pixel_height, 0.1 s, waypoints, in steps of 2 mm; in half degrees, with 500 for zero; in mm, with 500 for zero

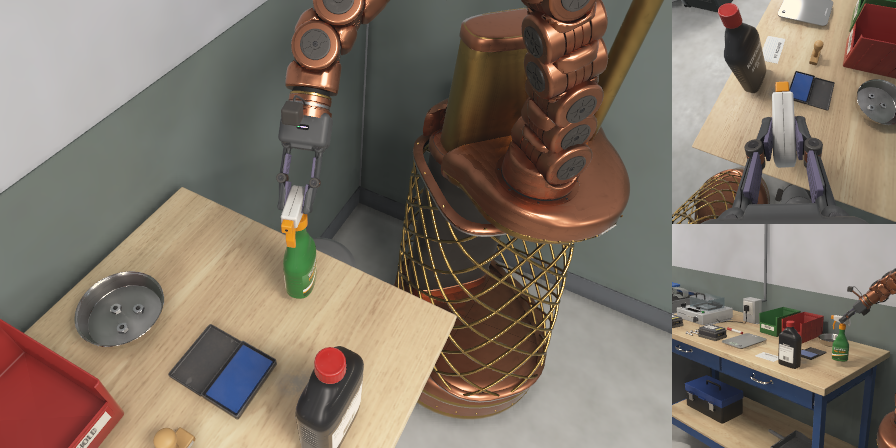R -62 563 517, -15 70 -70, -98 -2 18, 24. Camera 1706, 0 77 64, 100 0 0

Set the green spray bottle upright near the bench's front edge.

R347226572501499497476
